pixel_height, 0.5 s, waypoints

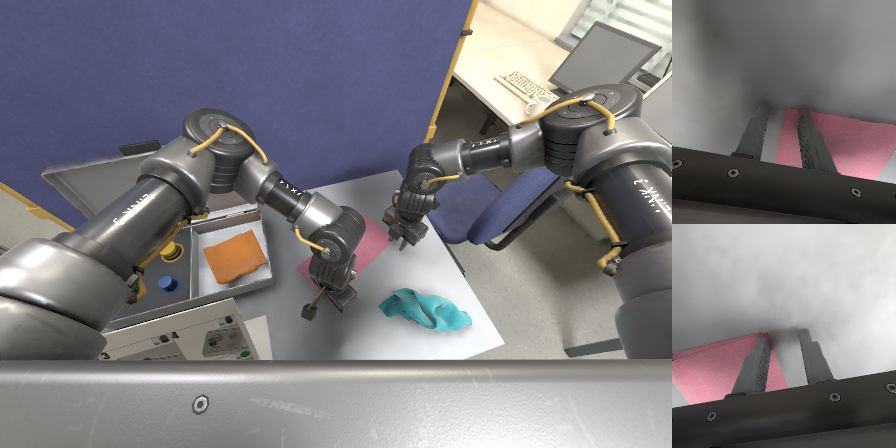R 181 653 373, 0 100 0, 67 0 -74, 32. L -7 654 205, 0 100 0, -67 0 74, 32. Base. Head 0 56. Camera 670, 0 83 56, 100 0 0

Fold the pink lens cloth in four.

R398236045500506501504 L333291044501500500504 B500500500 E499500
